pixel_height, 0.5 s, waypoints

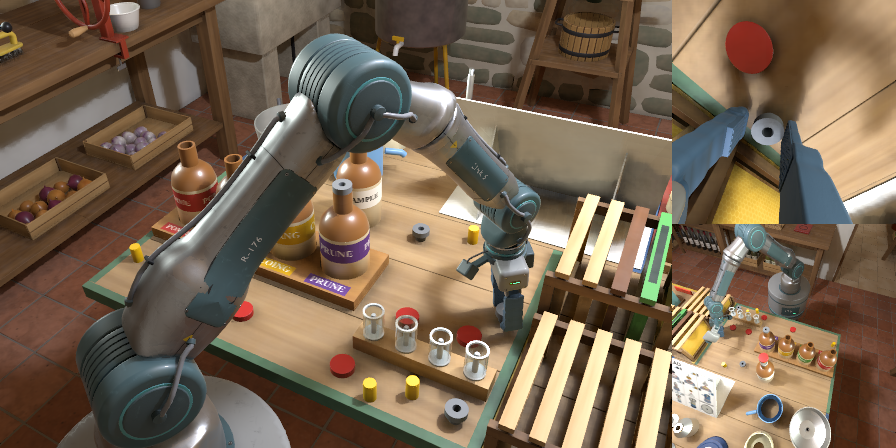R 268 800 789, 13 99 11, -8 -10 99, 43. Base. Camera 829, -3 61 79, 100 4 0

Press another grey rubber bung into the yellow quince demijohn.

R503301029500499500480 B500500500
